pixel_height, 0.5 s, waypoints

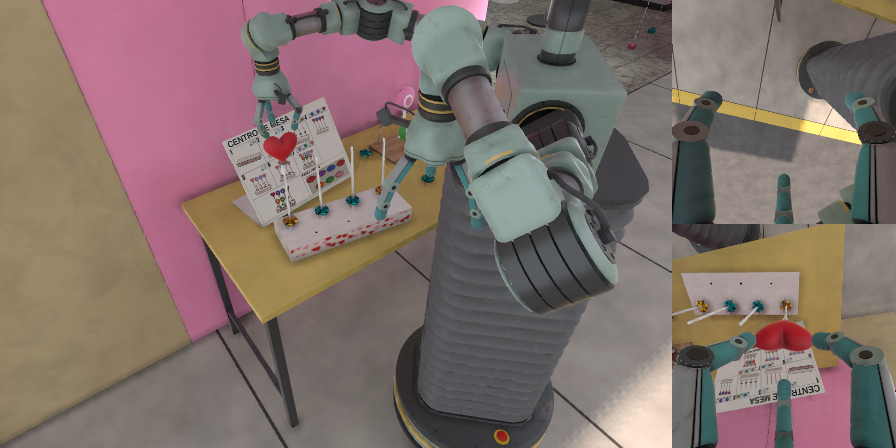R -180 590 1065, 2 100 2, -100 2 9, 72, tips 0 -44 147, 38 22 147, -39 22 147. L 128 444 552, 0 100 0, 18 0 98, 142, tips 0 82 147, 71 -41 147, -71 -41 147. Base. Camera 988, -3 66 75, 100 4 0

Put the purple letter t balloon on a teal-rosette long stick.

R287110413500498500501t500500500i500500500m500500500 L428198544 B500500500
